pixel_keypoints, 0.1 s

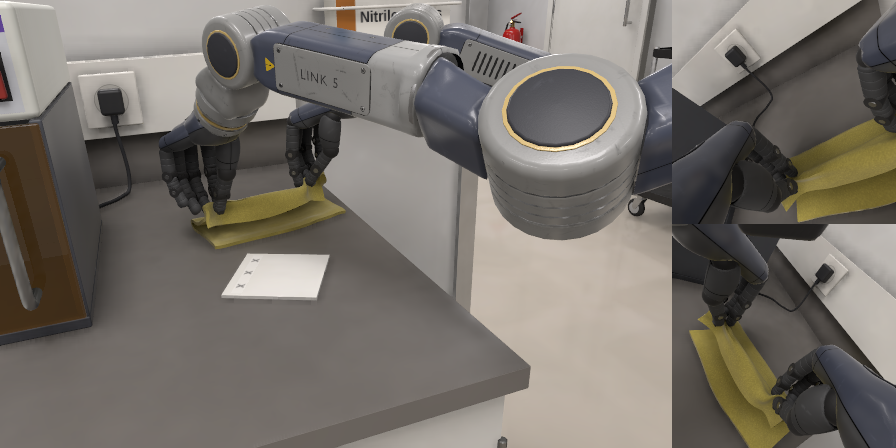R -37 -65 760, -11 92 38, -90 -26 35, 0, tips 17 45 122, 23 59 127, 3 54 125, -12 48 121, -28 50 109. L -154 -30 685, -3 88 47, 68 36 -63, 0, tips 15 -38 125, 22 -53 126, 5 -51 127, -12 -47 122, -27 -49 109. Camera 277, -4 -93 -38

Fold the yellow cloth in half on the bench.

R482303501480433499468429500t504532481i496472487m502488494r500501500l500500500 L371325500384468500376460500t506457475i496526487m500515492r500499500l500500500
